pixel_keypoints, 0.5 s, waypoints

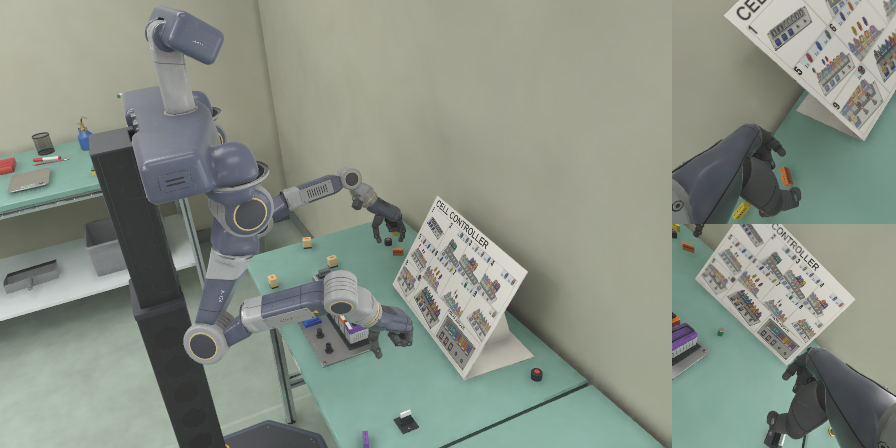R 122 271 1228, 10 87 49, 88 -30 36, 32, tips 15 14 124, 15 79 125, 6 44 74, -10 40 66, -21 39 59. L 168 46 1733, 9 87 48, -99 4 11, 32, tips 15 -14 124, 15 -79 125, 6 -44 74, -10 -40 66, -22 -39 60. Base. Camera 986, -9 -87 -49

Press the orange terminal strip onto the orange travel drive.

R551617500545688501563676499t500499500i500500500m500500500r500500499l500500500 L558466526550516527569516524t500500500m500501500l500500500
